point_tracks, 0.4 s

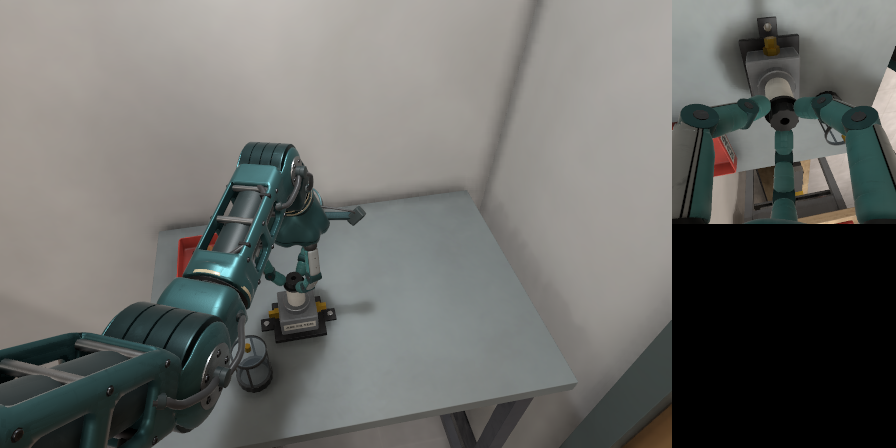R -67 86 754, -7 81 58, -40 51 -76, 26, tips 0 -23 152, 17 10 152, -18 11 151. Base. Camera 716, -1 -71 -71
0: (294.7, 215.1, 0.684)
1: (300.0, 267.9, 0.771)
2: (286.8, 284.9, 0.736)
3: (0.000, -0.023, 0.152)
4: (0.017, 0.010, 0.152)
5: (-0.018, 0.011, 0.151)
base: (0.000, 0.000, 0.000)

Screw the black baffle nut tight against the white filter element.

0: (297.9, 217.2, 0.681)
1: (299.5, 272.6, 0.762)
2: (286.7, 281.0, 0.744)
3: (0.000, -0.013, 0.150)
4: (0.007, 0.004, 0.148)
5: (-0.008, 0.004, 0.148)
